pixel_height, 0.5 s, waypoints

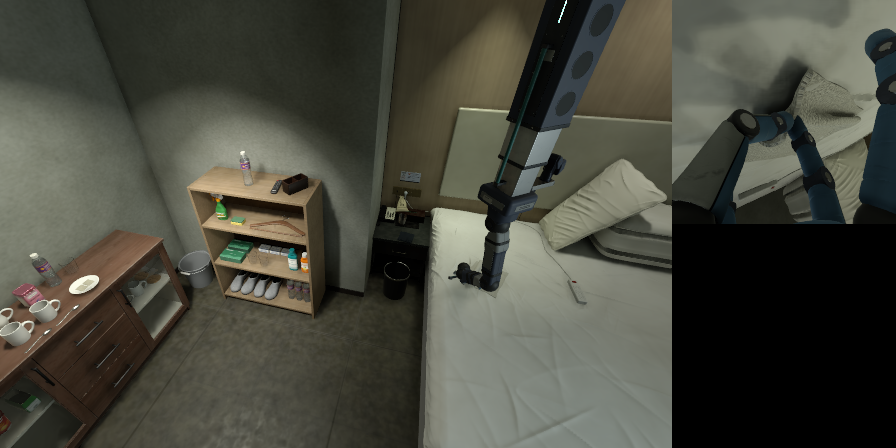R 867 1503 1396, 42 82 38, 60 -57 57, 0, tips 0 1 143, 89 0 145, 1 11 151, -90 0 145. Base. Camera 1529, 0 60 80, 100 0 0

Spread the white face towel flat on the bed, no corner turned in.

R466282015502486498501t500520484i500500500m499453460r499500500 B500500500
